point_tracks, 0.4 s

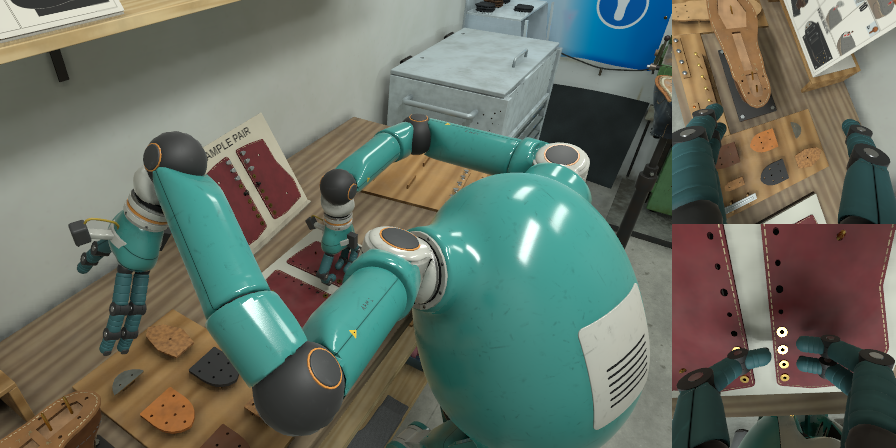R 4 117 1127, 0 81 58, 56 -48 67, 24, tips 0 -21 129, 12 20 131, -12 20 130. L -319 105 678, -54 77 33, -55 -63 55, 126, tips 0 75 145, 12 -74 147, -12 -74 147. Base. Camera 1611, 0 -81 -58
0: (336.8, 232.1, 1.057)
1: (331.1, 280.3, 1.112)
2: (341.9, 269.4, 1.142)
3: (0.000, -0.021, 0.129)
4: (0.012, 0.020, 0.131)
5: (-0.012, 0.020, 0.130)
10: (135.9, 233.3, 0.638)
11: (84.7, 264.4, 0.718)
12: (116.1, 341.7, 0.638)
13: (0.000, 0.075, 0.145)
14: (0.012, -0.074, 0.147)
15: (-0.012, -0.074, 0.147)
base: (0.000, 0.000, 0.000)

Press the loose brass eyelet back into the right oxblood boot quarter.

0: (336.8, 233.2, 1.058)
1: (331.1, 281.2, 1.114)
2: (341.9, 270.4, 1.143)
